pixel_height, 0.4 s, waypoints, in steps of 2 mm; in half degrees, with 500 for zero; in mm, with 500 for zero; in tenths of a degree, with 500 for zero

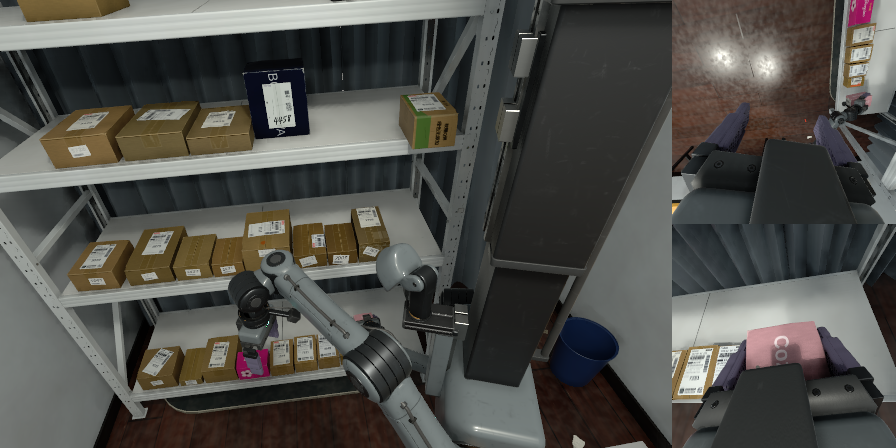R 56 1392 1107, -16 59 79, 98 1 19, 91. L -212 782 540, 0 100 0, 23 0 97, 94. Base. Camera 1813, -3 60 80, 100 5 0

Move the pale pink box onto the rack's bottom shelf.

R378325150499504500490 L264349516 B500500500
